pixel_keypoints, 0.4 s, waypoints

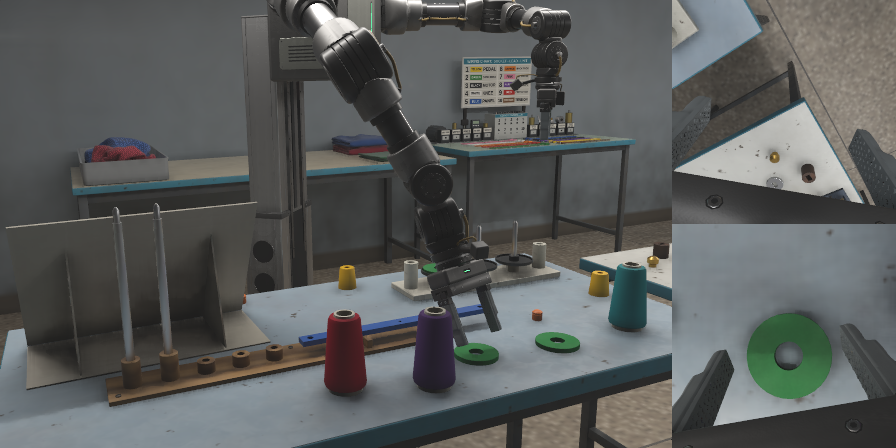R 249 189 1121, 31 94 -14, -76 16 -63, 85. L 574 -248 1752, 2 97 22, 35 -21 91, 110. Camera 485, -2 -98 -22

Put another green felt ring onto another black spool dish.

R617586508659668511619696506 L709297500708361500705367500
